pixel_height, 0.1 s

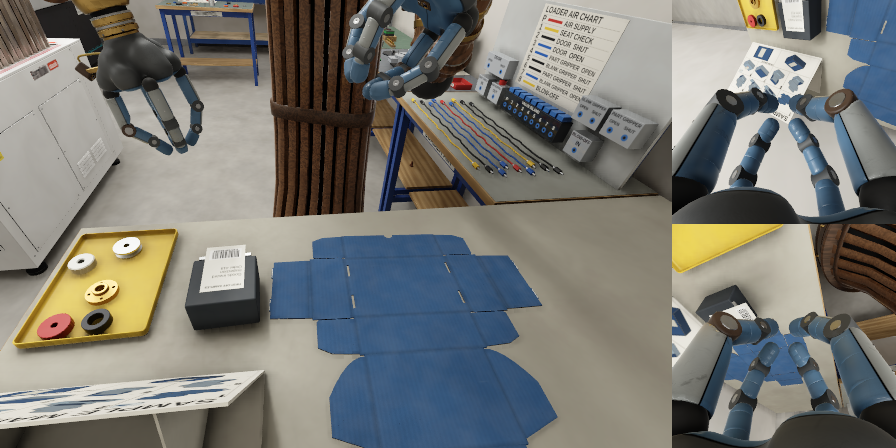R -288 293 574, 26 97 -5, 80 -18 56, 25, tips 0 -23 179, 22 0 179, 0 22 179, -22 0 179. L 50 124 447, -59 73 -34, 43 64 63, 24, tips 0 22 179, 22 0 179, 0 -22 179, -22 0 179. Base. Camera 549, 4 64 76, 100 -6 0

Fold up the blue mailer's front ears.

R177140256500500500501t500500500i500500500m500501501r500500500 L373074427494508495501i501500501m500500500r500500500
